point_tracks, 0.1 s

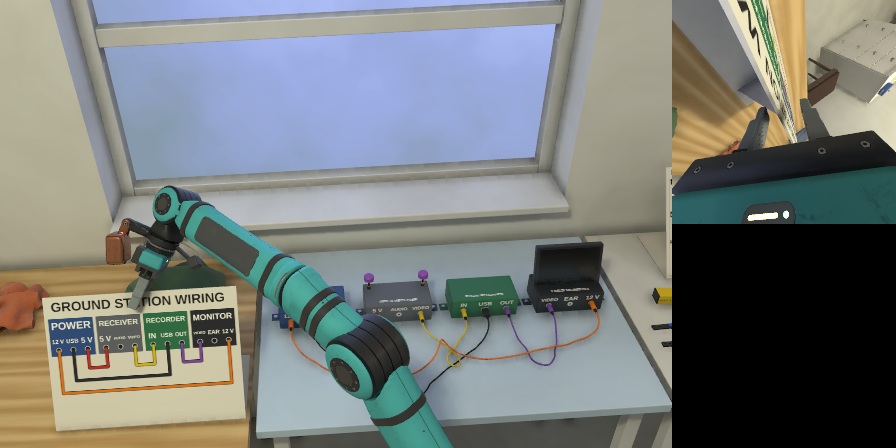R -433 167 1493, -42 90 9, 4 11 -99, 44. Camera 1253, -3 -80 -59
0: (158.0, 250.0, 1.482)
1: (140.0, 296.4, 1.525)
2: (132.6, 303.0, 1.461)

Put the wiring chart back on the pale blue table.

0: (157.4, 249.9, 1.481)
1: (137.3, 298.4, 1.504)
2: (134.6, 301.0, 1.480)
